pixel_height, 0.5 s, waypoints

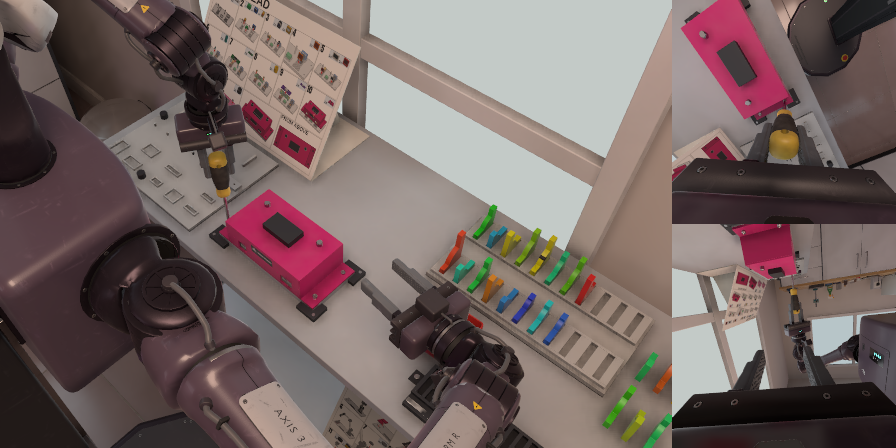R 69 802 553, -62 6 78, -78 -5 -62, 50. L -210 847 822, 0 100 1, -97 0 -23, 31. Base. Camera 1038, 0 77 63, 100 0 0

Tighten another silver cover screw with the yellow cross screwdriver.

R383277237 L217163200499434499469 B500500500
